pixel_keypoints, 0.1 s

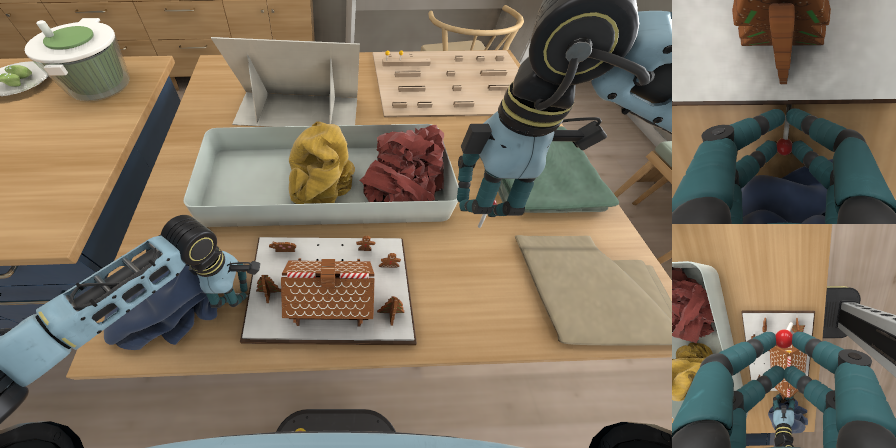R 197 -33 432, 0 57 82, 0 82 -57, 12, tips 19 -14 131, 19 15 131, -19 7 128, -19 -7 129. L -229 153 709, 9 57 82, -3 82 -57, 0, tips 19 10 129, 19 -7 128, -19 -14 131, -19 15 131. Base. Head 0 55. Camera 687, 0 -57 -82

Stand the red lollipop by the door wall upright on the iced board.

R682358500638455492642472508t500507498i500490496m500498499r500502499 L377561496397602499399593494t500500500i500500500m500509497r500491497 B500500500
